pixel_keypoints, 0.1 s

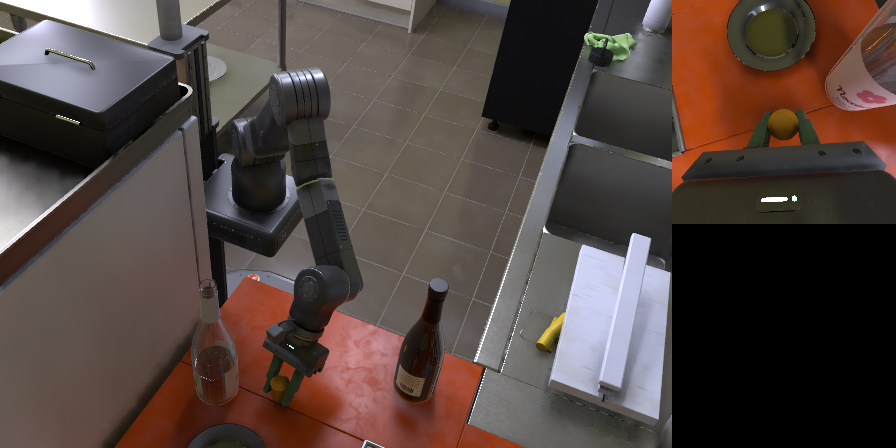R -107 313 1233, -36 90 26, -80 -44 41, 34. Camera 1106, 7 -73 -68

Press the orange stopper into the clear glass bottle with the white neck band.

R464667500451758502433739499
